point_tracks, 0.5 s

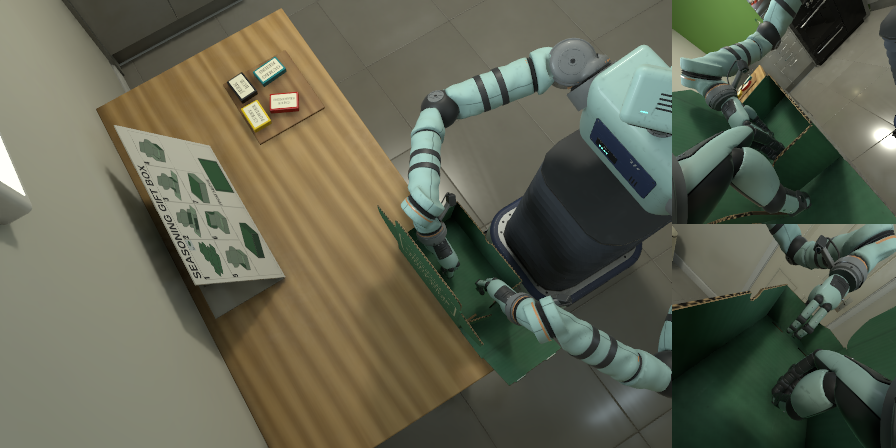R 257 96 1321, 9 34 94, 47 81 -34, 0, tips 12 37 102, 18 44 104, 3 45 104. L 355 167 1259, 6 36 93, 64 70 -31, 45, tips 13 -9 105, 17 -66 105, 3 -67 105. Base. Camera 2190, -9 -33 -94
0: (449.0, 248.6, 1.209)
1: (441.8, 260.2, 1.325)
2: (446.4, 267.3, 1.318)
3: (0.012, 0.037, 0.102)
4: (0.018, 0.044, 0.104)
5: (0.003, 0.045, 0.104)
10: (505.3, 284.1, 1.147)
11: (504.1, 308.7, 1.249)
12: (482.9, 287.0, 1.269)
13: (0.013, -0.009, 0.105)
14: (0.017, -0.066, 0.105)
15: (0.003, -0.067, 0.105)
base: (0.000, 0.000, 0.000)

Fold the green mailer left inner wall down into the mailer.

0: (447.6, 250.0, 1.220)
1: (440.5, 260.9, 1.336)
2: (445.0, 268.0, 1.330)
3: (0.013, 0.034, 0.103)
4: (0.018, 0.046, 0.105)
5: (0.003, 0.046, 0.104)
10: (503.4, 284.9, 1.155)
11: (500.9, 307.6, 1.257)
12: (484.9, 291.4, 1.274)
13: (0.013, -0.017, 0.105)
14: (0.017, -0.057, 0.105)
15: (0.004, -0.058, 0.105)
